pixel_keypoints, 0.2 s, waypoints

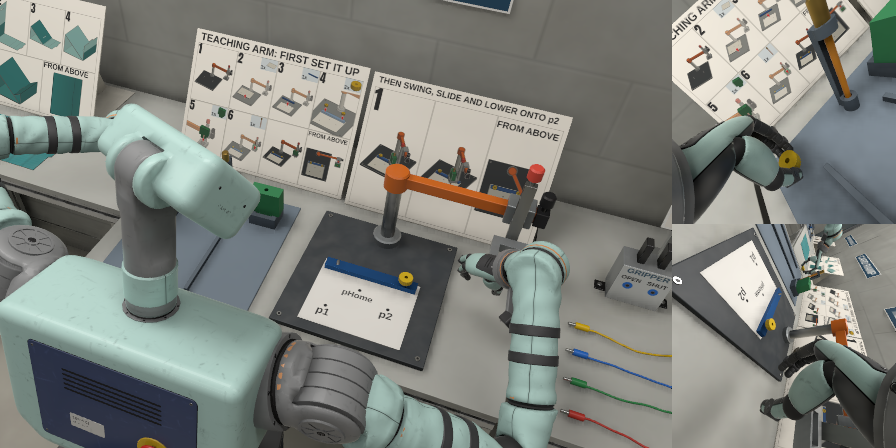R 265 107 1093, 24 43 87, -74 -50 45, 43, tips 13 11 104, 17 67 106, 4 67 105. L -355 -98 1342, 5 75 66, -45 60 -66, 21, tips 12 -22 104, 18 -55 105, 4 -56 105. Base. Camera 1753, 6 -71 -70

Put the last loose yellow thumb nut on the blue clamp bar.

R641549500659601499628571501t500500500i500500500m500500500 L329363498338436502345427494t502492498i500506498m500503499 B500500500
